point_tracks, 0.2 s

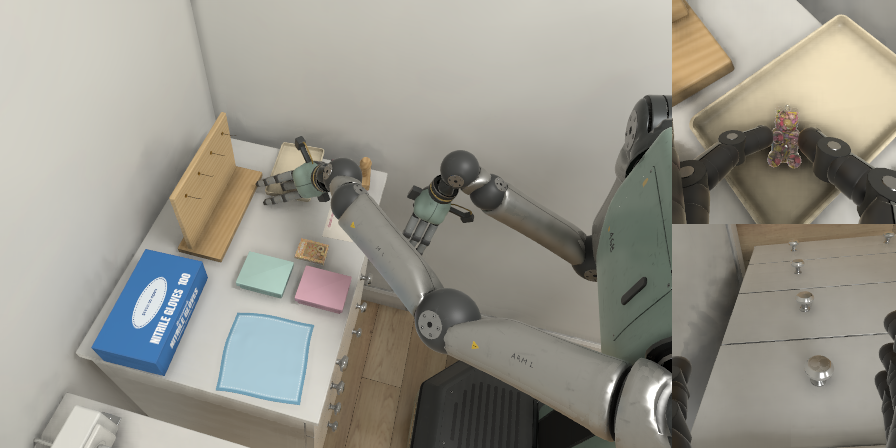R 183 8 1179, -28 51 82, -26 78 -57, 126, tips 0 -75 145, 23 74 147, 0 74 147, -23 74 147. L -98 -106 1169, -48 -6 88, 81 -42 41, 16, tips 0 19 144, 23 -83 144, 0 -15 145, -23 -83 144. Camera 1714, 4 -59 -81
0: (433.8, 199.1, 1.081)
1: (416.6, 203.4, 1.221)
2: (406.2, 251.2, 1.137)
3: (0.000, -0.075, 0.145)
4: (0.023, 0.074, 0.147)
5: (0.000, 0.074, 0.147)
6: (-0.023, 0.074, 0.147)
10: (316.2, 177.3, 1.064)
11: (300.1, 175.4, 1.177)
12: (287.4, 181.1, 1.162)
13: (0.000, 0.019, 0.144)
14: (0.023, -0.083, 0.144)
15: (0.000, -0.015, 0.145)
16: (-0.023, -0.083, 0.144)

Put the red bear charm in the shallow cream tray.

0: (433.7, 199.2, 1.081)
1: (416.5, 203.4, 1.221)
2: (406.1, 251.2, 1.137)
10: (316.2, 176.7, 1.063)
11: (300.3, 174.8, 1.176)
12: (287.2, 180.6, 1.161)
14: (0.023, -0.085, 0.143)
16: (-0.023, -0.085, 0.143)
